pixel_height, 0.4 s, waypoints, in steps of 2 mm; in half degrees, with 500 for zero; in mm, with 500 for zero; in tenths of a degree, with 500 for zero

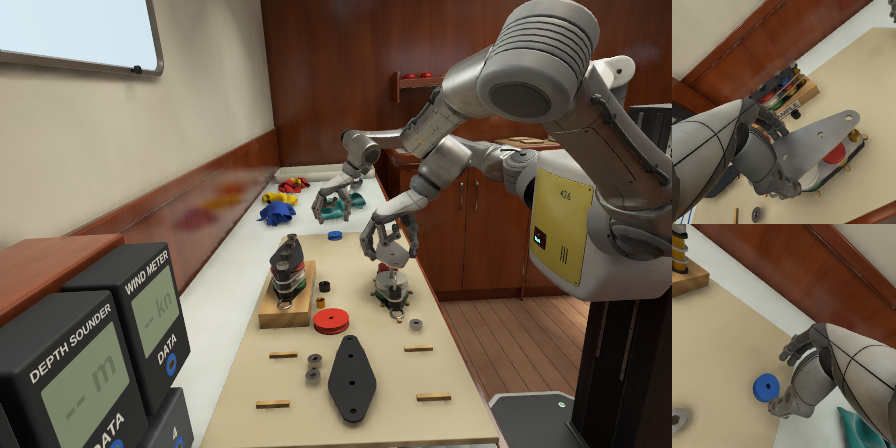R -30 370 1158, 0 100 -1, -100 0 1, 61, tips 12 12 134, 25 90 136, 7 90 135, -11 43 72. L 101 335 781, -3 100 1, 100 3 0, 69, tips 11 -5 134, 26 -89 135, 7 -91 135, -12 -47 60. Base. Camera 1269, -2 32 95, 100 6 0

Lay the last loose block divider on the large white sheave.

R333217450500500500500t500500500i500500500m501500500r500500500 L389255462506502499485t499469497i499515499m499515498r500501500 B500500500
